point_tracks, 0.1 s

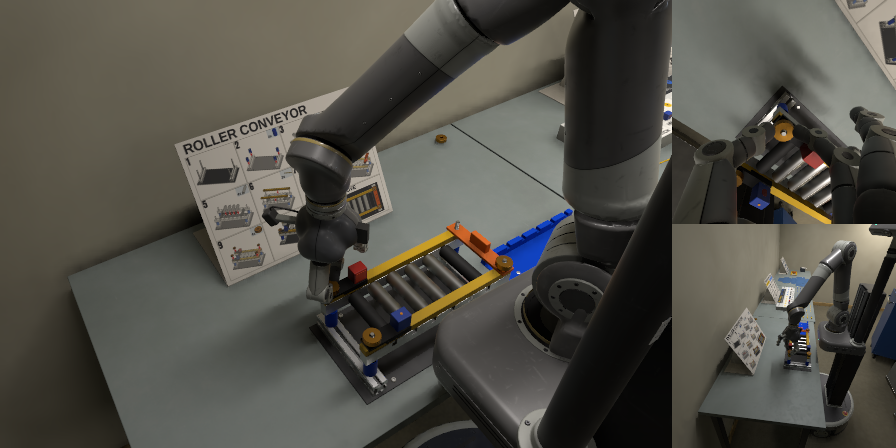R -10 100 917, 2 71 70, 29 -67 68, 22, tips 0 -24 175, 30 95 176, 0 21 177, -30 102 174. Base. Camera 1635, -1 -74 -67
0: (326.7, 232.4, 0.833)
1: (325.1, 291.4, 0.903)
2: (332.6, 272.8, 0.932)
3: (0.000, -0.024, 0.175)
4: (0.030, 0.095, 0.176)
5: (0.000, 0.021, 0.177)
6: (-0.030, 0.102, 0.174)
base: (0.000, 0.000, 0.000)

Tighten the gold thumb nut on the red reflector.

0: (326.2, 231.9, 0.832)
1: (325.9, 287.7, 0.907)
2: (330.8, 275.6, 0.925)
3: (0.000, -0.010, 0.170)
4: (0.030, 0.094, 0.176)
5: (0.000, -0.001, 0.168)
6: (-0.030, 0.105, 0.172)
